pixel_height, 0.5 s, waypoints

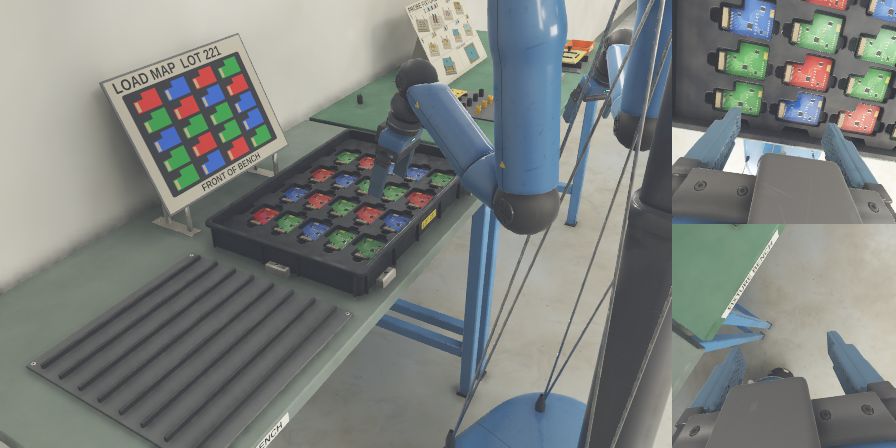R 620 615 1537, -8 90 43, 98 0 20, 94. L 81 579 1138, -22 97 14, 54 0 84, 94. Base. Camera 729, -2 51 86, 100 4 0

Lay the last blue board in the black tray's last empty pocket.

done
